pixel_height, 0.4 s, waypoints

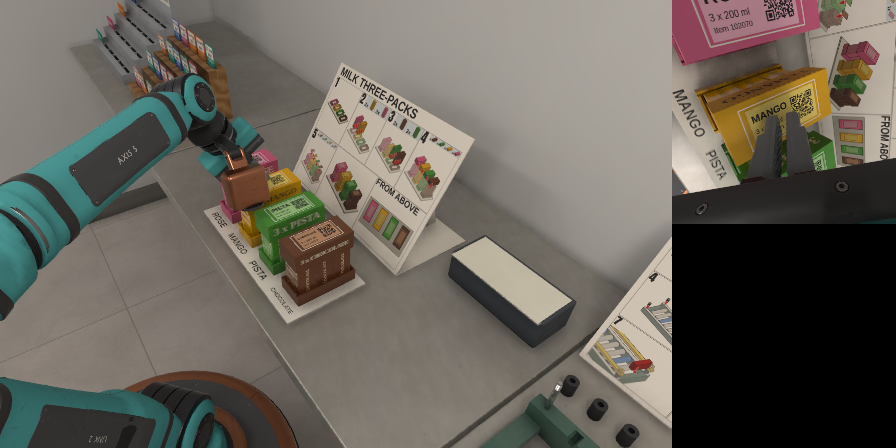R -149 542 788, 44 85 30, 70 -53 48, 7. Base. Camera 694, 0 64 77, 100 0 0

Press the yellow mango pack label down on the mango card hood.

R259178149499500499502 B500499500
